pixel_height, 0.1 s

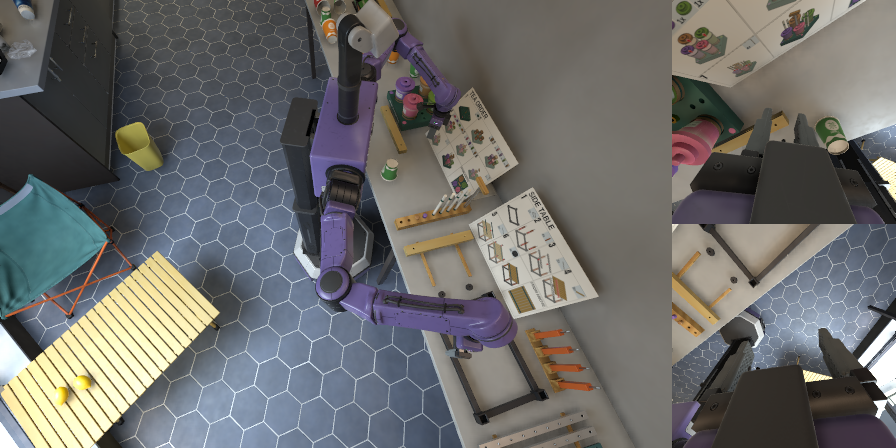R 297 832 70, 0 100 0, -17 0 -99, 94. L 424 1085 930, 0 100 1, -43 0 -90, 34. Base. Camera 1264, 0 91 41, 100 0 0

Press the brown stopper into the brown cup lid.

R452331432500500500500 L432147171499500499500 B500500500
